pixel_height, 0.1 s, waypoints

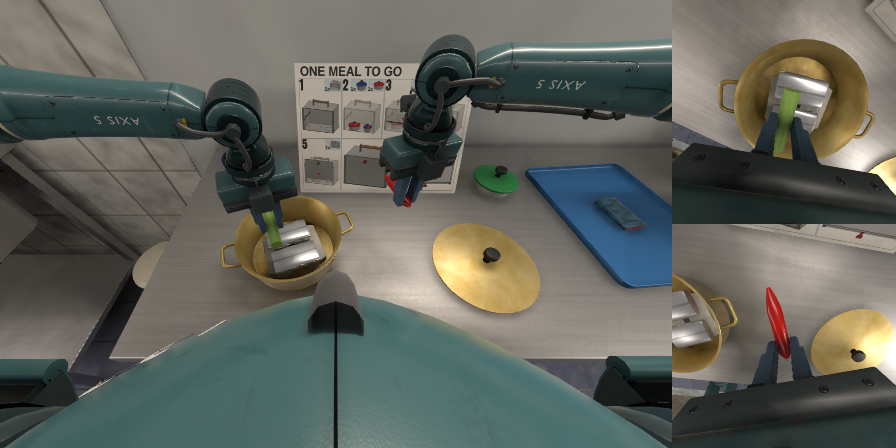R 129 323 317, 0 100 0, 94 0 35, 17. L -122 355 280, 0 100 0, 94 0 35, 20. Base. Head 0 52. Camera 474, 0 79 62, 100 0 0

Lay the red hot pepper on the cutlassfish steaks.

R404196150500501500497 L272227102500498500497 B500500500 E498498
